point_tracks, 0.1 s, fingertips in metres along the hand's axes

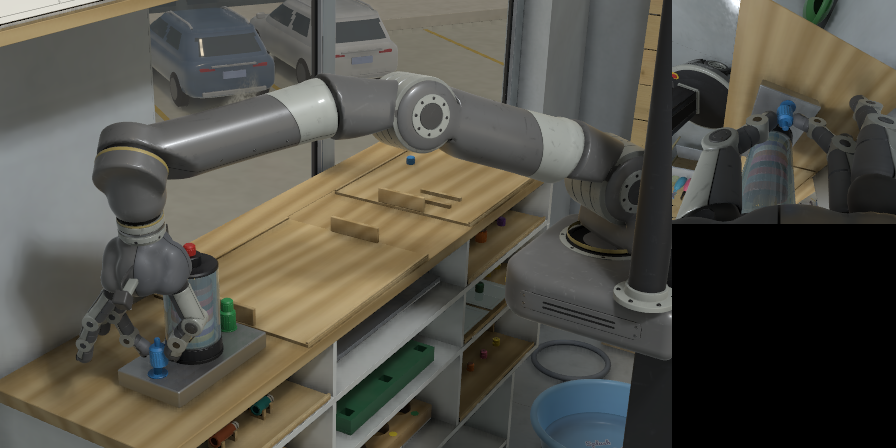R -238 161 1480, 3 85 53, -97 -9 20, 17, tips 0 -20 175, 30 94 177, 0 21 177, -30 95 176. Base. Camera 812, 1 -92 -39
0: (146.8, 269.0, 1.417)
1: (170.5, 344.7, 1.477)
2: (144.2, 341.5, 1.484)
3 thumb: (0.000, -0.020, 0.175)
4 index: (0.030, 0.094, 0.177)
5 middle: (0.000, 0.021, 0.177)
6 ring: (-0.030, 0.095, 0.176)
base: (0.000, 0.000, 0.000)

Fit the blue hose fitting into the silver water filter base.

0: (145.0, 267.8, 1.421)
1: (163.6, 342.9, 1.482)
2: (148.0, 340.7, 1.487)
3 thumb: (0.000, -0.007, 0.171)
5 middle: (0.000, 0.000, 0.169)
6 ring: (-0.030, 0.094, 0.176)
